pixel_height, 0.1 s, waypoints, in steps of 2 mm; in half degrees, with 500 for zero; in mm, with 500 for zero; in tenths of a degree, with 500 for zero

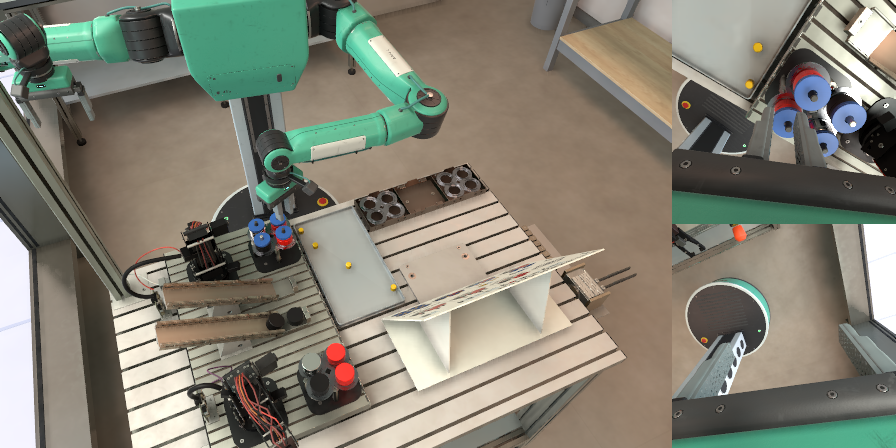R -645 757 922, -1 100 1, -98 -1 -21, 110. L -143 964 803, 0 100 0, -69 0 -72, 21. Base. Camera 1926, -1 78 62, 100 1 0

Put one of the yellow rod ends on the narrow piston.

R063117584499500499500 L299219474500500500503 B500500500
